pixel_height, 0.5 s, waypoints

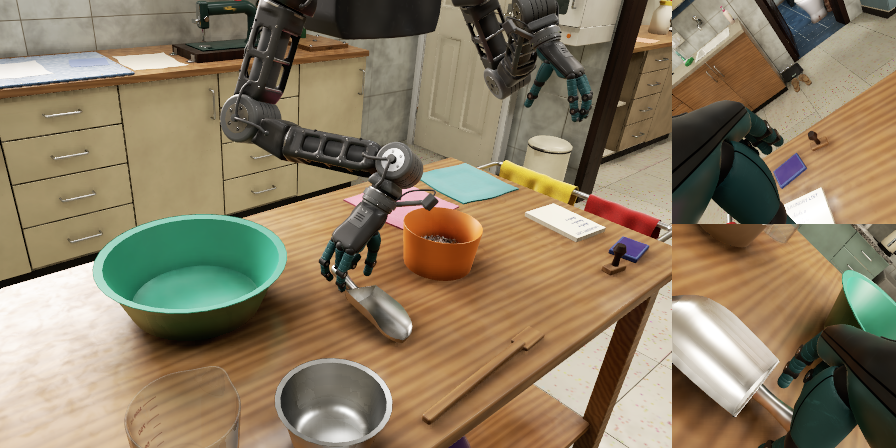R 60 565 865, -4 100 7, -73 2 -68, 32, tips 15 9 124, 21 80 125, 6 33 84, -13 81 121. L 484 315 1176, 0 100 0, -64 0 77, 96, tips 15 12 123, 21 -106 124, 4 -106 125, -13 -107 122. Camera 602, 2 47 88, 100 -5 0

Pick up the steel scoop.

R352283022500500500497t500506500i500496500m500500500r500496500 L551108287
